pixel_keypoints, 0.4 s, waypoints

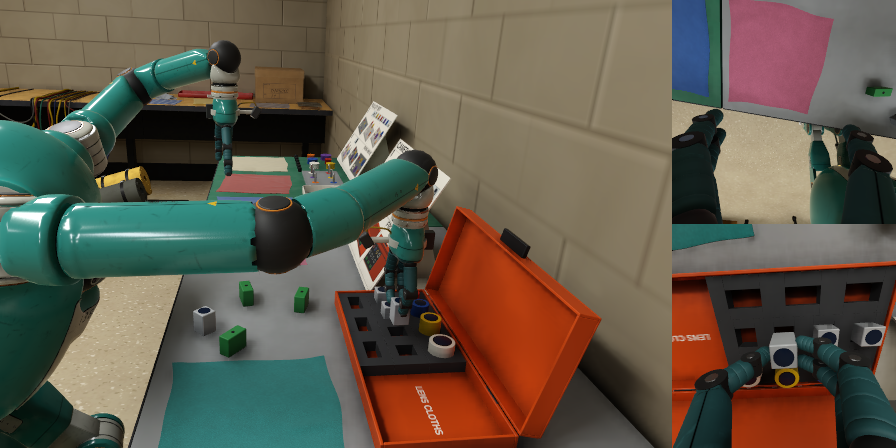R 114 137 915, -5 94 34, -14 -34 93, 25, tips 0 -21 145, 12 20 147, -12 21 146. L -260 -147 1221, -6 94 34, 27 34 -90, 126, tips 0 75 145, 12 -74 147, -12 -74 147. Base. Camera 518, 5 -94 -34

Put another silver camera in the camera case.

R569529505564629512560617497t500507497i500494498m500494498 L389329500392417500387396500 B500500500
